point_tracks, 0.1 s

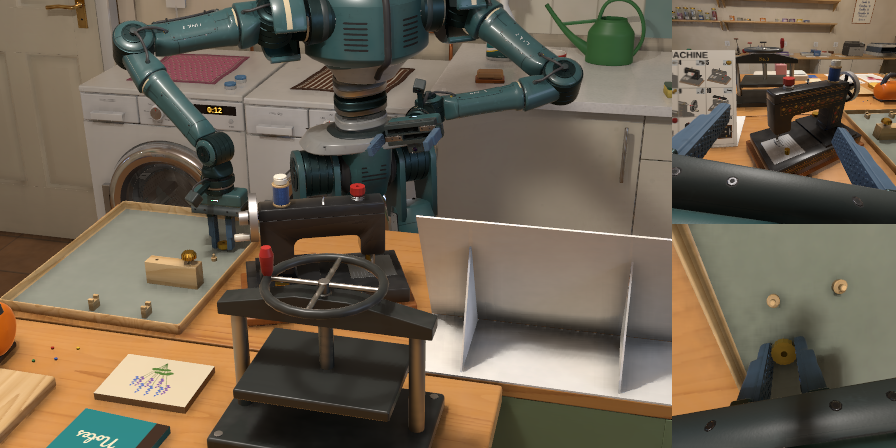R -237 39 2008, 3 91 41, -96 -9 26, 24. L 127 -154 1909, -37 45 -81, -90 6 44, 110. Base. Camera 888, -3 -91 -42
0: (217.8, 188.9, 1.959)
1: (232.0, 242.5, 2.003)
2: (212.8, 240.6, 2.014)
10: (416.6, 124.4, 2.007)
11: (369.0, 149.3, 1.938)
12: (428.9, 143.3, 1.880)
base: (0.000, 0.000, 0.000)

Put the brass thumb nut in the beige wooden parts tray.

0: (217.8, 189.8, 1.959)
1: (226.8, 242.9, 2.006)
2: (218.0, 242.0, 2.012)
10: (416.6, 124.4, 2.006)
11: (369.0, 149.2, 1.938)
12: (428.9, 143.4, 1.880)
